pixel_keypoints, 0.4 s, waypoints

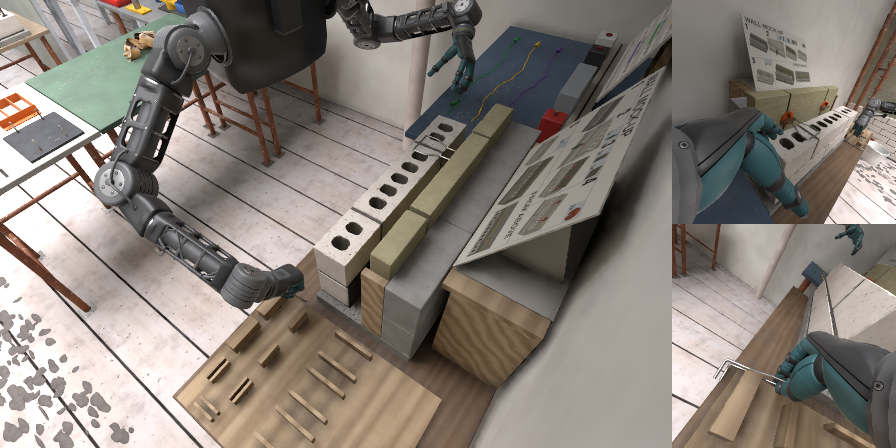R -123 179 991, 6 64 77, 64 -62 46, 0, tips 16 41 124, 24 52 125, 7 49 125, -10 41 60. L 318 -426 1134, -56 75 34, -44 -62 65, 96, tips 15 12 123, 21 -106 124, 4 -106 125, -13 -107 122. Base. Camera 1672, -6 -63 -78

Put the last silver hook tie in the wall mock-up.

R441549482446592485453585482t500506498i499497499m499496498r500501497 L633230500t500500500i500500500m500500500 B500500500
